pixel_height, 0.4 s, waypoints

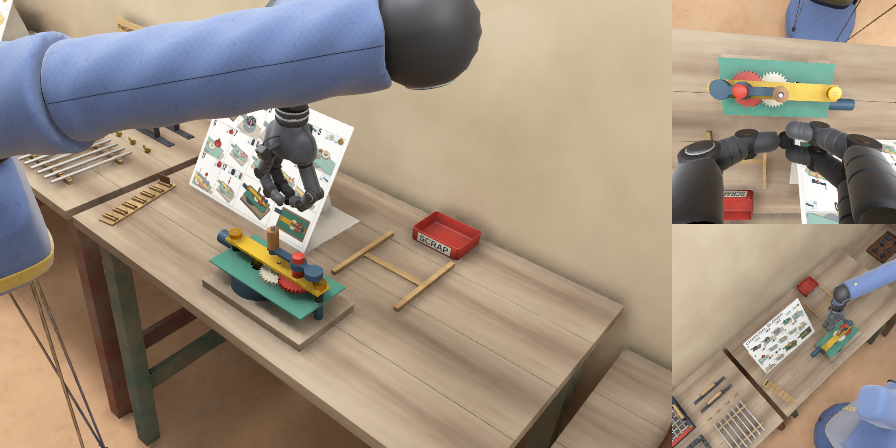R -65 684 1083, -3 100 3, -74 -5 67, 6, tips 0 -17 158, 15 11 160, -15 13 160. Base. Camera 889, 2 56 83, 100 -4 0

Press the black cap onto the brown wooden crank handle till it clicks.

R274213203499499500494t500502499i500499499m500497499 B500500500
